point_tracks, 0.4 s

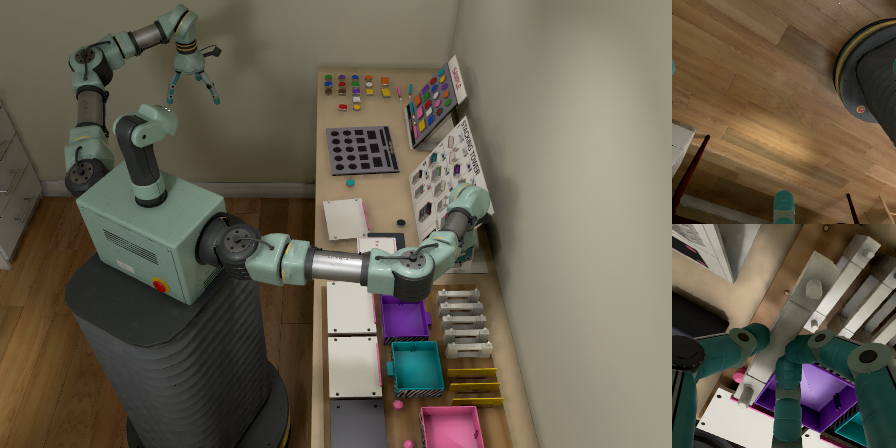R 310 90 1583, -3 61 79, 3 80 -61, 7, tips 0 -19 146, 6 6 142, -5 7 143. L -437 -409 1826, -2 68 74, 88 37 -31, 142, tips 0 82 147, 71 -41 147, -71 -41 147. Base. Camera 1391, 2 -67 -74
0: (458.9, 229.7, 1.488)
1: (449.5, 252.1, 1.592)
2: (451.0, 260.6, 1.575)
3: (0.000, -0.019, 0.146)
4: (0.006, 0.006, 0.142)
5: (-0.005, 0.007, 0.143)
10: (187.8, 57.2, 1.738)
11: (215.4, 99.2, 1.802)
12: (173.3, 83.7, 1.851)
13: (0.000, 0.082, 0.147)
14: (0.071, -0.041, 0.147)
15: (-0.071, -0.041, 0.147)
base: (0.000, 0.000, 0.000)

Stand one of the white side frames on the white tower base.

0: (428.7, 215.8, 1.518)
1: (420.9, 235.9, 1.627)
2: (423.0, 249.1, 1.601)
3: (0.000, 0.012, 0.125)
4: (-0.016, -0.015, 0.121)
5: (0.019, -0.016, 0.118)
10: (187.7, 57.1, 1.738)
11: (215.3, 99.1, 1.801)
12: (173.3, 83.7, 1.851)
